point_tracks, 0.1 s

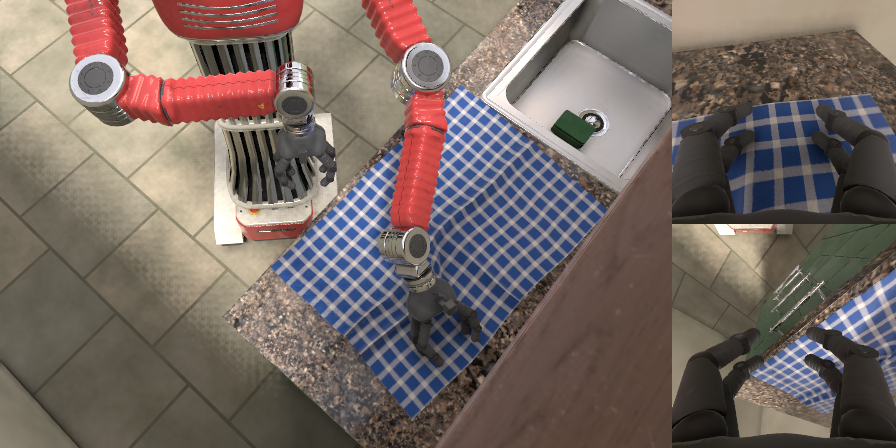R -60 -101 1095, 5 54 84, 100 -9 0, 50, tips 18 -33 146, 18 33 146, -18 33 147, -18 -33 146. L 229 239 1036, 44 85 31, -84 51 -20, 70, tips 18 43 146, 18 -43 147, -18 -43 146, -18 43 147. Camera 1990, 0 -36 -93
0: (300.5, 135.7, 0.995)
1: (289.9, 176.3, 1.095)
2: (323.2, 173.2, 1.095)
3: (0.018, -0.033, 0.146)
4: (0.018, 0.033, 0.146)
5: (-0.018, 0.033, 0.147)
6: (-0.018, -0.033, 0.146)
10: (427.5, 294.8, 0.999)
11: (432.3, 356.1, 1.027)
12: (468.6, 331.0, 1.044)
13: (0.018, 0.043, 0.146)
14: (0.018, -0.043, 0.147)
15: (-0.018, -0.043, 0.146)
16: (-0.018, 0.043, 0.147)

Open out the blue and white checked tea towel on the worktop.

0: (300.7, 136.0, 0.995)
1: (290.0, 176.5, 1.096)
2: (323.4, 173.5, 1.096)
5: (-0.018, 0.034, 0.146)
10: (432.5, 301.8, 0.997)
11: (438.5, 362.7, 1.025)
12: (474.2, 336.8, 1.043)
15: (-0.018, -0.044, 0.147)
